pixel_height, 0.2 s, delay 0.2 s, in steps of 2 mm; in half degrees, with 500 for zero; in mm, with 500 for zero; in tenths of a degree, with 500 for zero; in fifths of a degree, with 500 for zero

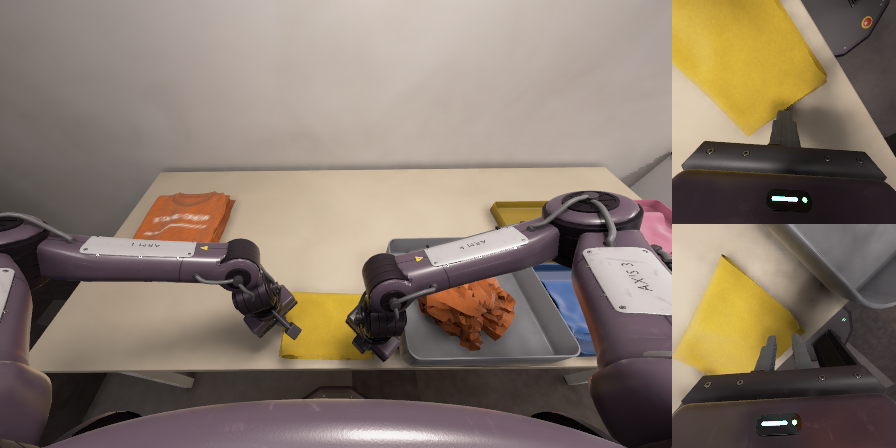R 66 633 156, -5 100 6, 70 7 -71, 22. L -149 648 208, 5 100 7, -70 9 -71, 0. Base. Head 0 50. Camera 697, -1 77 64, 100 1 0

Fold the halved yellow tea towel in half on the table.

R364335035500500499500 L281320025 B500500500
